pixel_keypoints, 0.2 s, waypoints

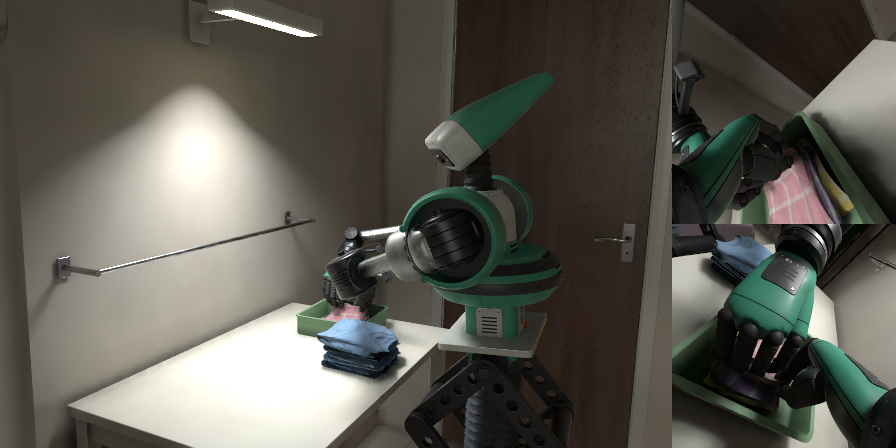R 15 249 1862, -3 99 13, -47 10 -88, 0, tips 15 36 124, 21 51 126, 4 51 125, -13 49 122, -28 51 109. L 82 255 1825, -16 92 35, -48 24 -85, 1, tips 16 -42 124, 21 -63 125, 4 -54 127, -12 -54 122, -28 -56 109. Base. Camera 1414, 1 -99 -15

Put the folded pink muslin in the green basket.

R505561501507616506500620496t500493500i500514500m499514500r500516500l500515500 L533571501523627496529619505t499514501i500498501m500489498r500489500l501488500 B500499500
